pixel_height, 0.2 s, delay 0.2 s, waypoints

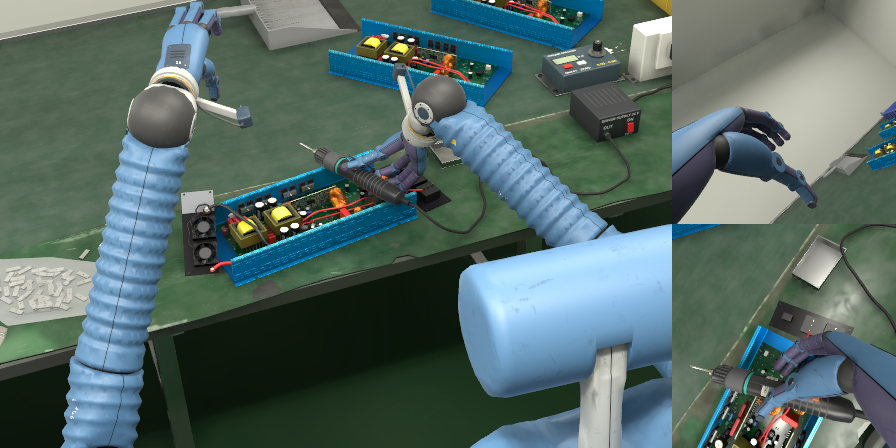R -14 1136 1568, -84 53 8, 52 76 39, 53, tips 15 7 144, 23 75 143, 7 75 142, -11 75 138. L -222 815 1414, 11 61 78, -1 79 -61, 78, tips 15 4 142, 23 -88 142, 6 -89 142, -11 -89 138. Camera 1206, -3 62 78, 100 5 0

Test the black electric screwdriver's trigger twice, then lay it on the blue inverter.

R371162091500500500504t500499500i500502500m499502500r501503499 L211062392500502500500t500501499i500500500m500500500r500500500
